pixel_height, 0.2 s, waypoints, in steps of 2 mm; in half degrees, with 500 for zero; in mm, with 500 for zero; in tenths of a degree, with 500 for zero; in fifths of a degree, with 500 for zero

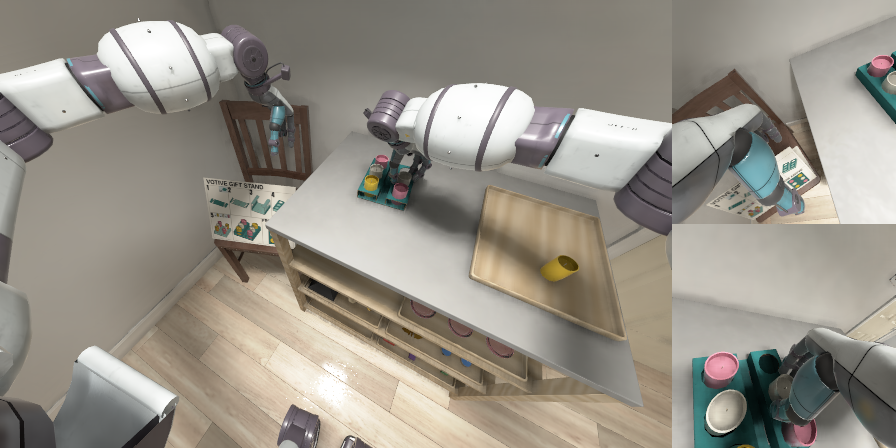R 221 475 569, 0 100 0, 93 0 37, 46, tips 22 24 153, 31 90 155, 6 90 155. L -168 409 635, -3 92 -39, -23 -38 -90, 68, tips 22 2 154, 22 -118 154, 9 -54 93. Base. Head 22 52. Camera 1376, 0 79 61, 100 0 0

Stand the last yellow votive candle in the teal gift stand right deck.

R403175450500500500509t500497500i499506500m500505500 L282145484500500500499t500500500i500500500m500500500 B500500500 E499500
